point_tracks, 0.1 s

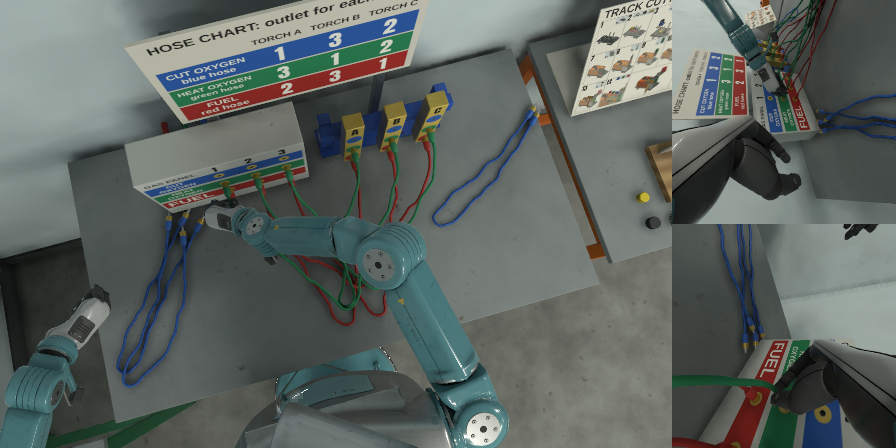R -249 -48 1160, -2 -45 89, -100 4 -1, 0, tips 13 38 125, 16 55 127, 7 44 65. L -498 150 1005, -45 -31 84, -71 69 -13, 10, tips 15 -29 124, 15 -64 126, 7 -43 74. Base. Camera 1274, 0 -19 -98
0: (218.6, 225.6, 1.053)
1: (232.4, 202.1, 1.161)
2: (223.8, 202.4, 1.160)
3: (0.013, 0.038, 0.125)
4: (0.016, 0.055, 0.127)
5: (0.007, 0.044, 0.065)
10: (90.2, 326.0, 0.905)
11: (81.8, 302.6, 1.003)
12: (93.4, 292.1, 1.007)
13: (0.015, -0.029, 0.124)
14: (0.015, -0.064, 0.126)
15: (0.007, -0.043, 0.074)
base: (0.000, 0.000, 0.000)

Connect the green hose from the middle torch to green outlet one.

0: (218.5, 225.9, 1.053)
1: (234.7, 202.3, 1.161)
2: (221.3, 202.8, 1.160)
3: (0.015, 0.028, 0.124)
4: (0.014, 0.067, 0.126)
5: (0.007, 0.044, 0.072)
10: (90.4, 326.0, 0.905)
11: (81.9, 302.8, 1.004)
12: (93.7, 292.1, 1.008)
